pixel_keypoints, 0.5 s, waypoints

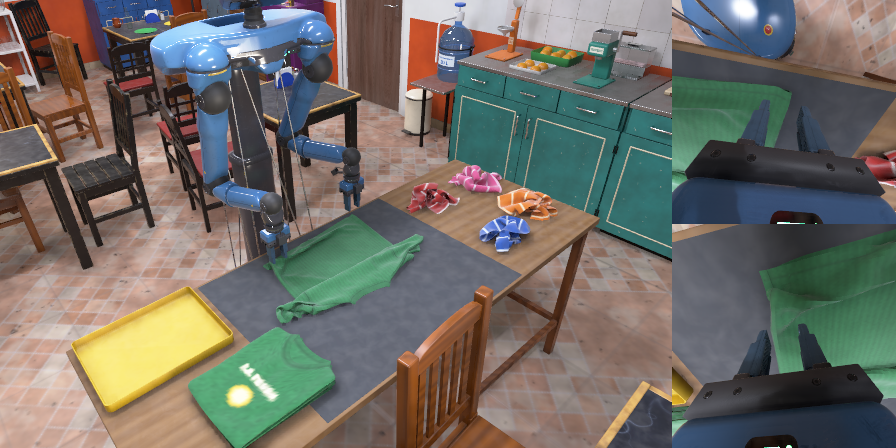R -206 117 1809, 4 83 56, 76 -38 52, 40. L 67 -77 2109, 3 83 56, 76 -38 52, 40. Base. Camera 1981, -3 -83 -56

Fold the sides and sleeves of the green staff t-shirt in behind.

R438497489435543489448534490 L515425492520459492510467492 B499500500
